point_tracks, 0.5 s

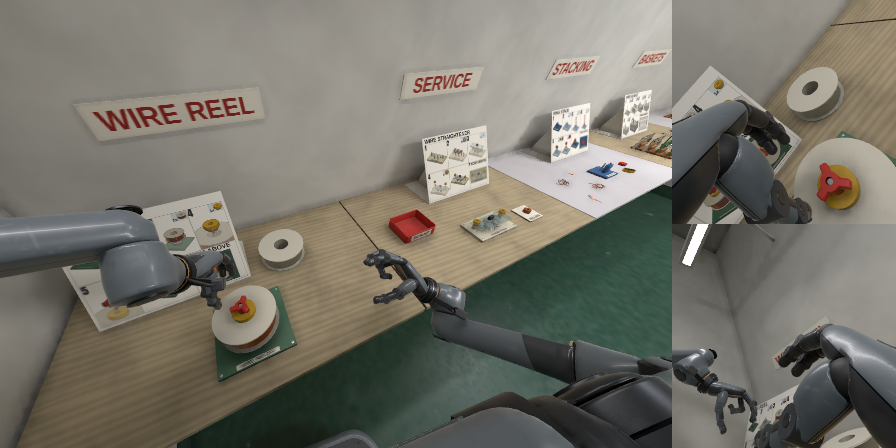R 93 134 532, -96 19 -23, -20 -98 4, 72, tips 17 2 124, 28 91 125, 6 91 124, -13 40 66. L -261 144 514, -1 75 67, 10 66 -74, 66, tips 17 -5 123, 27 -88 125, 6 -88 125, -13 -40 66. Base. Camera 656, 0 -74 -67
0: (418.2, 267.6, 0.559)
1: (378.2, 298.5, 0.531)
2: (370.2, 260.2, 0.534)
3: (0.017, 0.002, 0.124)
4: (0.028, 0.091, 0.125)
5: (0.006, 0.091, 0.124)
6: (-0.013, 0.040, 0.066)
10: (200.4, 251.1, 0.434)
11: (215.6, 303.2, 0.482)
12: (225.9, 270.4, 0.546)
13: (0.017, -0.005, 0.123)
14: (0.027, -0.088, 0.125)
15: (0.006, -0.088, 0.125)
16: (-0.013, -0.040, 0.066)
base: (0.000, 0.000, 0.000)

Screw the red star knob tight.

0: (418.1, 267.4, 0.559)
1: (378.1, 298.5, 0.530)
2: (370.0, 260.0, 0.534)
6: (-0.013, 0.040, 0.067)
10: (179.5, 244.6, 0.411)
11: (197.4, 300.2, 0.459)
12: (210.6, 266.3, 0.523)
